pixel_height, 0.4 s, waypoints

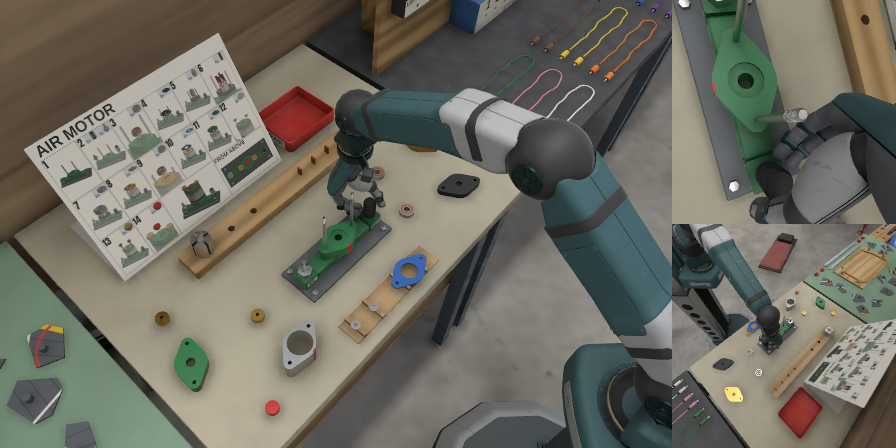R 63 898 678, 58 81 -8, -80 58 14, 41, tips 15 19 124, 21 75 125, 4 75 125. Base. Camera 964, 0 82 58, 100 0 0

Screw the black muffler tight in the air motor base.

R367206064498463497491t500501500i500493500m500492500 B500500500
